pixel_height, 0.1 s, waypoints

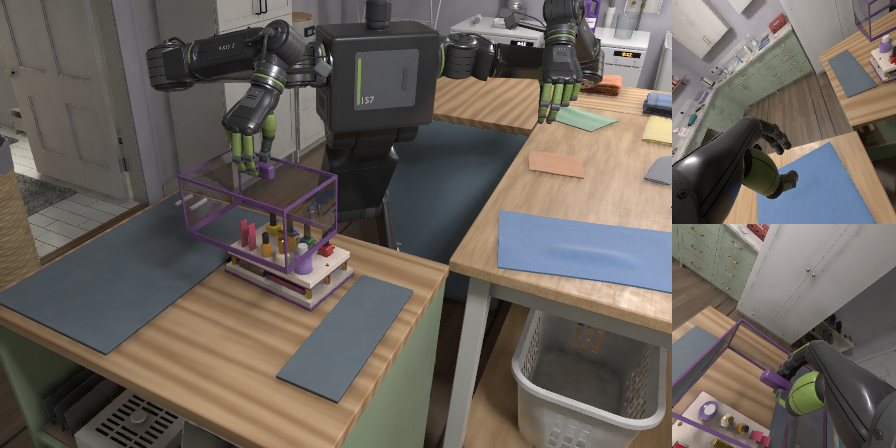R -138 403 900, 0 100 -1, -54 -1 -84, 10, tips 15 34 124, 22 59 125, 8 59 125, -10 43 56, -22 42 51. L 447 374 1124, 0 100 0, 17 0 99, 32, tips 15 -23 124, 24 -70 125, 7 -70 125, -10 -41 66, -21 -39 60. Base. Camera 698, 0 50 87, 100 -1 0

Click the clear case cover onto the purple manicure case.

R272155297501503500490t504530486i498483493m498485492r500500500l501499501 L543112325500499501500t500500500i500501500m500501500r500500500l500500500 B501500500
